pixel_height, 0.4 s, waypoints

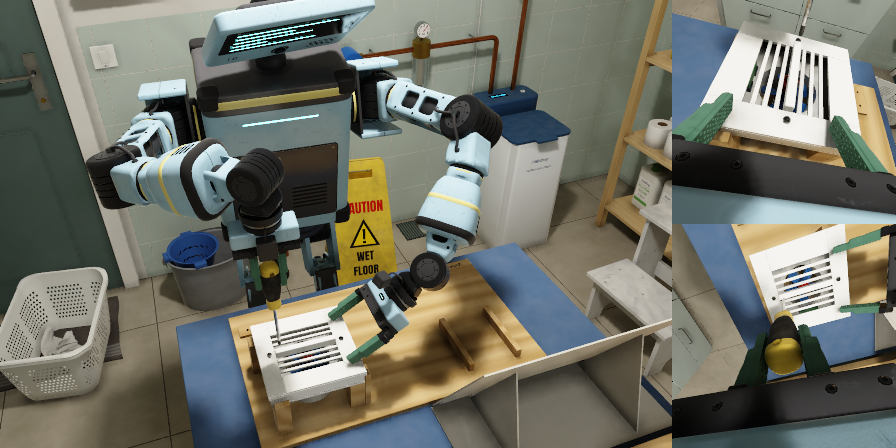R -137 676 778, 1 100 1, 97 -1 24, 33. L -14 857 815, -81 53 -26, -30 0 95, 110. Base. Camera 988, -2 59 81, 100 3 0

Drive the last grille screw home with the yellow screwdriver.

R259286300499434500467 L344336124501500499500 B500500500
